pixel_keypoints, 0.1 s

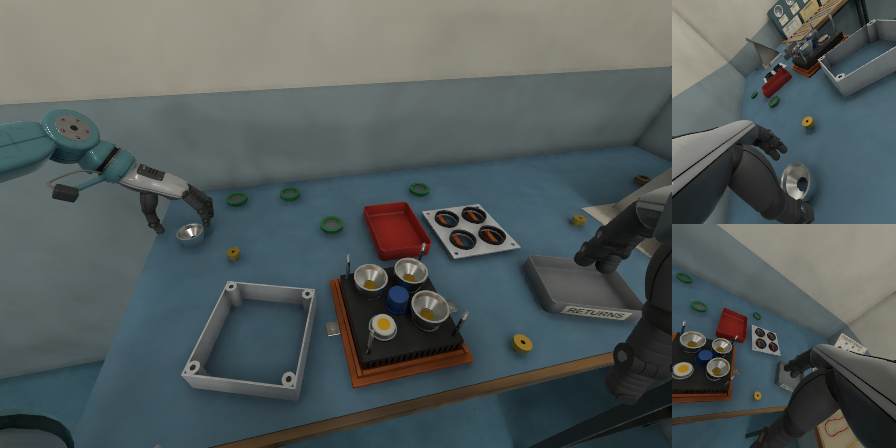R 208 65 211, 0 75 66, 46 -59 67, 96, tips 15 -12 123, 21 106 124, 4 106 125. L -317 1 575, 0 75 66, -96 18 -21, 74, tips 15 -2 124, 22 -91 125, 4 -91 125. Base. Camera 438, 0 -75 -66

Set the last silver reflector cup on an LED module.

R895419500 L325428509322508507374494509t500499499i500500500m500500500 B500500500
